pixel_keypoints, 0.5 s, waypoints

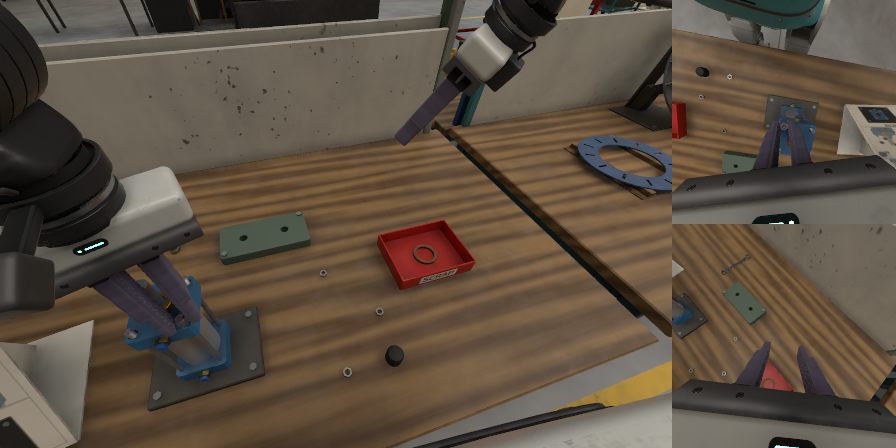R 126 -160 459, -42 38 83, 55 -62 56, 50. L -177 103 310, 0 67 74, -82 42 -38, 16. Base. Camera 492, 0 -67 -74

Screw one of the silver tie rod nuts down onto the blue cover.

R634263500 L270525464330655451345602498 B500500500
